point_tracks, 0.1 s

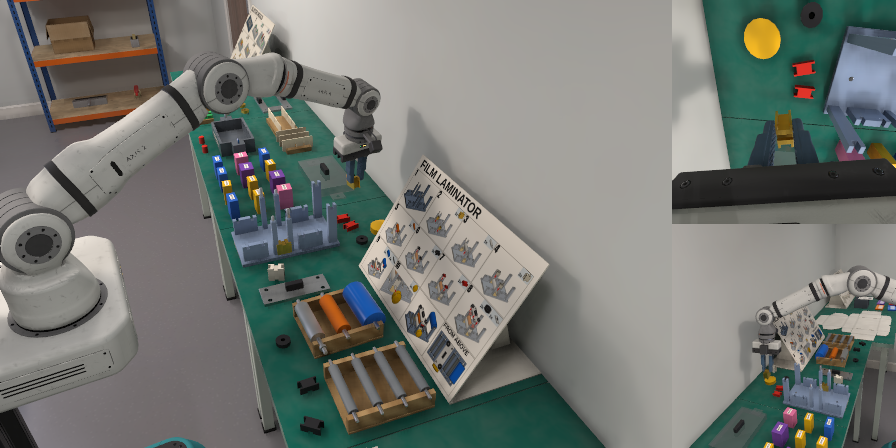R 49 -122 1394, -3 74 67, -87 31 -39, 19. Base. Camera 789, -3 -84 -55
0: (357.2, 135.1, 1.314)
1: (360.7, 172.9, 1.402)
2: (347.7, 177.2, 1.387)
base: (0.000, 0.000, 0.000)

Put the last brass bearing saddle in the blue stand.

0: (346.5, 124.0, 1.296)
1: (346.4, 164.2, 1.381)
2: (338.2, 168.4, 1.363)
